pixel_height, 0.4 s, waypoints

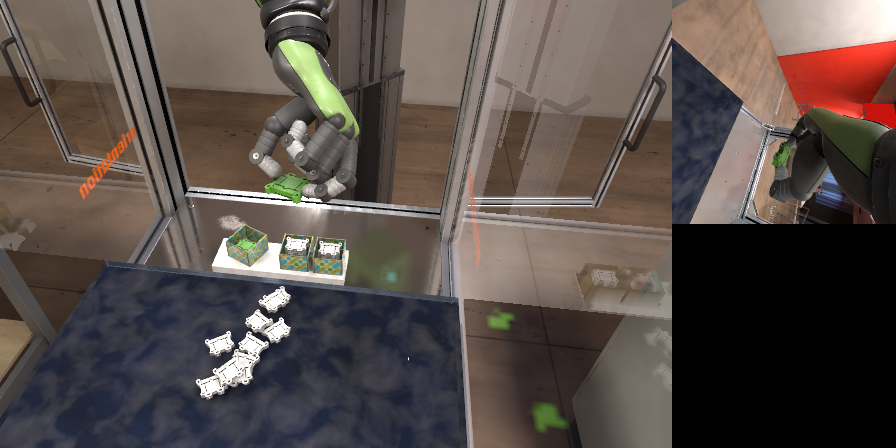R -49 303 388, -48 67 -57, 81 7 -59, 18, tips 17 23 107, 17 69 108, 6 44 68, -10 42 60. Camera 758, 0 67 75, 100 0 0

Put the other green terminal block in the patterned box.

R200213362513504497497t499502499i500497499m500500500r500500500
